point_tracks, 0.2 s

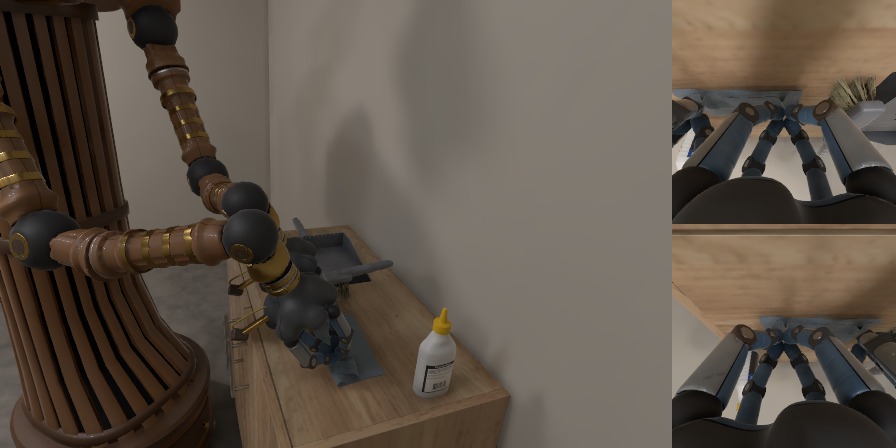R -6 231 738, 42 75 50, 35 -65 67, 6, tips 0 -14 178, 11 -1 178, 0 12 178, -12 -1 178. L -42 178 855, 42 75 50, -83 10 54, 8, tips 0 15 177, 12 0 177, 0 -13 177, -12 0 177. Camera 552, 5 -92 -39
0: (301.1, 306.4, 0.677)
1: (329.1, 355.0, 0.729)
2: (334.2, 342.8, 0.746)
3: (0.000, -0.014, 0.178)
4: (0.011, -0.001, 0.178)
5: (0.000, 0.012, 0.178)
6: (-0.012, -0.001, 0.178)
10: (288.2, 267.5, 0.794)
11: (310.1, 306.8, 0.863)
12: (320.6, 307.0, 0.847)
13: (0.000, 0.015, 0.177)
14: (0.012, 0.000, 0.177)
15: (0.000, -0.013, 0.177)
16: (-0.012, 0.000, 0.177)

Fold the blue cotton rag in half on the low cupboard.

0: (300.7, 306.2, 0.676)
1: (328.5, 355.5, 0.727)
2: (334.0, 342.1, 0.746)
3: (0.000, -0.014, 0.179)
4: (0.013, 0.000, 0.179)
5: (-0.001, 0.014, 0.179)
6: (-0.014, 0.000, 0.179)
10: (287.8, 267.4, 0.792)
11: (311.3, 306.9, 0.858)
12: (318.9, 307.0, 0.848)
13: (0.000, 0.008, 0.173)
14: (0.002, 0.000, 0.171)
15: (0.000, -0.003, 0.171)
16: (-0.002, 0.000, 0.171)
